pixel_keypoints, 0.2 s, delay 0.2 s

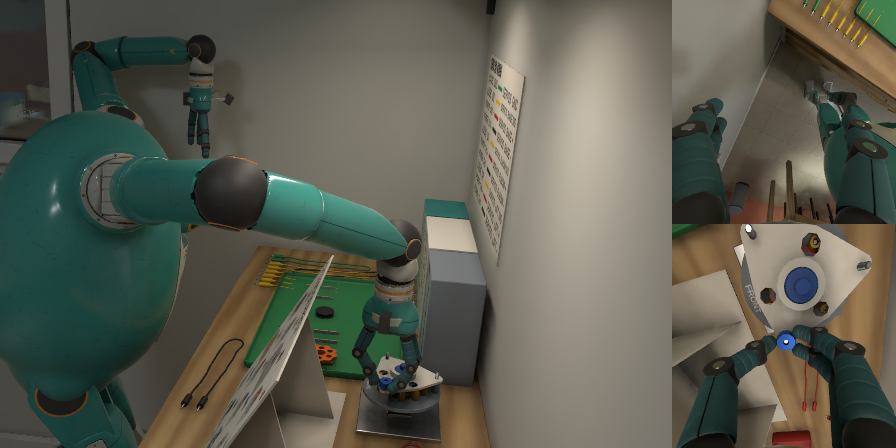R 79 251 1155, -7 95 31, 94 16 -30, 17, tips 0 -17 146, 12 17 147, -12 16 146. L -340 -197 1788, -7 95 31, 34 32 -88, 126, tips 0 75 145, 12 -74 147, -12 -74 147. Base. Camera 691, 7 -95 -31

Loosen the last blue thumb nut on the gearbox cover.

R555627502543717514553738489t500497500i500503500m500504500 L365310500 B500500500
